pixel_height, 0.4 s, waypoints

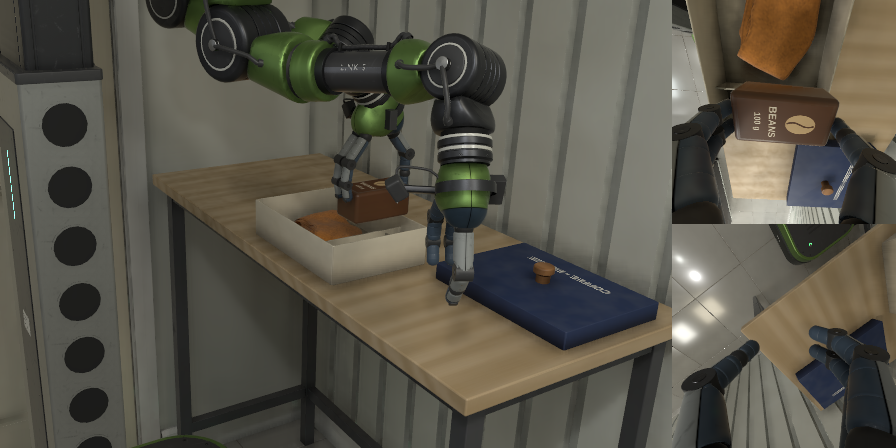R 145 360 844, -2 97 26, -7 -26 96, 55, tips 0 -36 146, 12 35 146, -12 36 146. L 76 366 1212, 0 100 0, 85 0 53, 102, tips 0 59 146, 12 -60 147, -12 -60 147. Base. Camera 497, 1 34 94, 100 -3 0

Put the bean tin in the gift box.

R447271136500500500499t500500500i500500500m500500500 L371196122500500500485t500479501i500517501m500519501 B500500500
